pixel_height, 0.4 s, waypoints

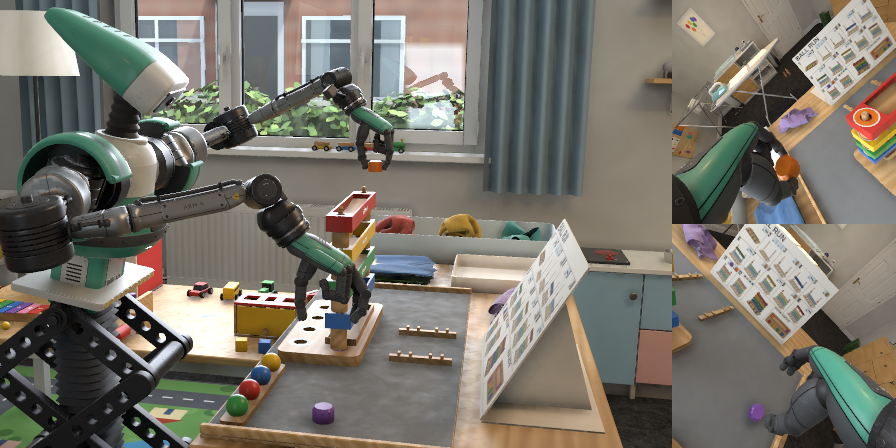R -7 375 1217, 0 100 0, 100 0 1, 67, tips 15 6 124, 24 87 125, 7 88 126, -10 40 66, -21 39 59. L 96 213 1880, 0 100 0, -95 0 32, 19, tips 15 -22 124, 15 -69 125, 6 -44 67, -10 -42 59, -21 -40 54. Base. Camera 549, 0 19 98, 100 -1 0

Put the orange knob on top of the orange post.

R325385064500500500501t500500500m500500500r500501499l500500500 L375163337500500500485t500495499i501505499m500500500r500500500l500500500 B500500500
